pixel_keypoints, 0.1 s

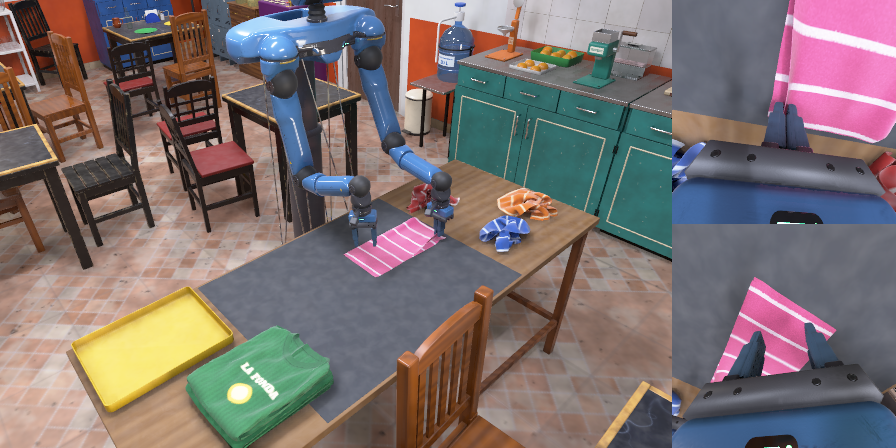R 108 66 1843, 12 88 47, -98 2 21, 56. L 405 32 1991, 7 85 53, -64 -37 67, 6. Base. Camera 1981, -3 -83 -56

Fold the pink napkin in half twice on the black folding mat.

L603472499598508502607515495 B500500500
